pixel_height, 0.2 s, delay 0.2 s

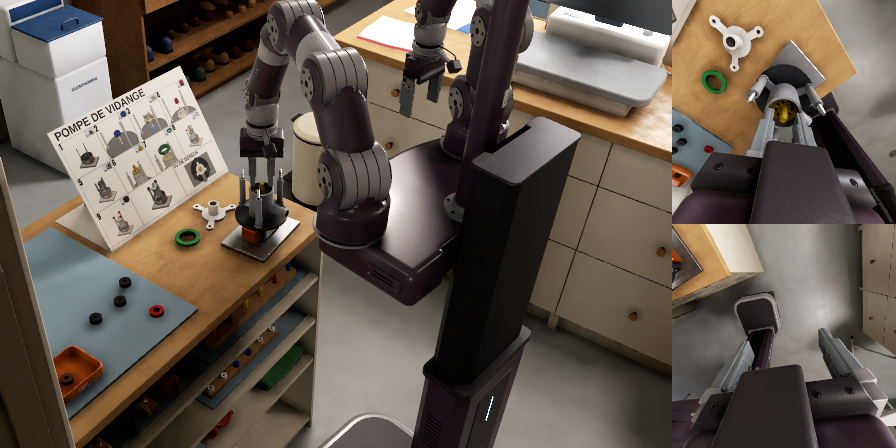R 246 850 1541, 0 100 0, 67 0 74, 94. L -110 993 1410, 0 100 0, 100 0 8, 29. Base. Camera 1159, 4 62 78, 100 -6 0

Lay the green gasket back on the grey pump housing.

R419102310500500500500 L239170193500501500537 B500500500
